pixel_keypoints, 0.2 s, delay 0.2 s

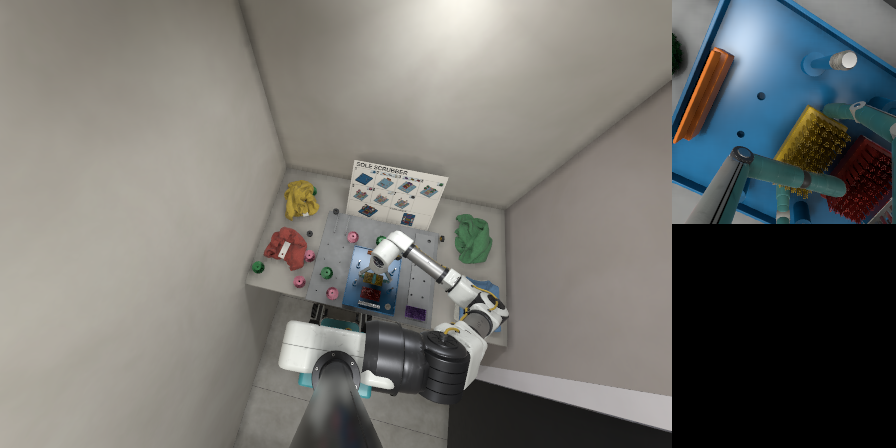R 176 223 1225, 0 40 92, -23 89 -39, 95, tips 0 53 154, 49 26 200, -47 26 200. Base. Camera 2033, 0 -40 -92

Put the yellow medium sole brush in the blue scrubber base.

R541561500539551502535592497t500500500i507505500m490506499 B500500500
